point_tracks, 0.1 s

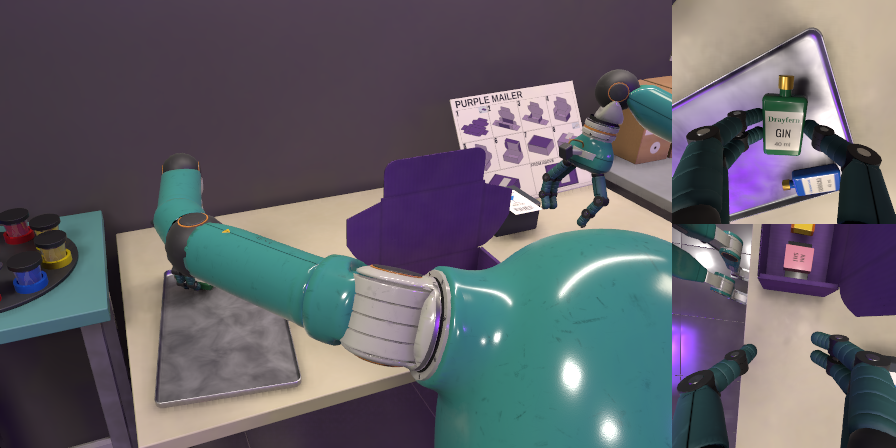R 443 -27 1126, -23 89 39, -51 -45 73, 60, tips 0 -39 145, 12 37 146, -12 38 147. L -288 107 1220, 2 88 48, 28 -46 84, 41, tips 0 29 145, 12 -29 146, -12 -29 146. Base. Camera 713, -1 -88 -48
0: (590.3, 150.3, 1.079)
1: (582.5, 218.2, 1.096)
2: (549.3, 200.3, 1.155)
3: (0.000, -0.039, 0.145)
4: (0.012, 0.037, 0.146)
5: (-0.012, 0.038, 0.147)
10: (189.1, 223.9, 1.163)
11: (204.0, 266.7, 1.246)
12: (190.0, 282.4, 1.195)
13: (0.000, 0.029, 0.145)
14: (0.012, -0.029, 0.146)
15: (-0.012, -0.029, 0.146)
base: (0.000, 0.000, 0.000)

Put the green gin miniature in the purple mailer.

0: (590.8, 150.1, 1.078)
1: (583.0, 218.1, 1.096)
2: (549.6, 200.1, 1.154)
3: (0.000, -0.040, 0.145)
4: (0.012, 0.037, 0.147)
10: (193.7, 201.8, 1.126)
11: (206.7, 249.2, 1.203)
12: (196.7, 260.8, 1.164)
13: (0.000, 0.013, 0.140)
14: (0.012, -0.017, 0.143)
15: (-0.012, -0.017, 0.144)
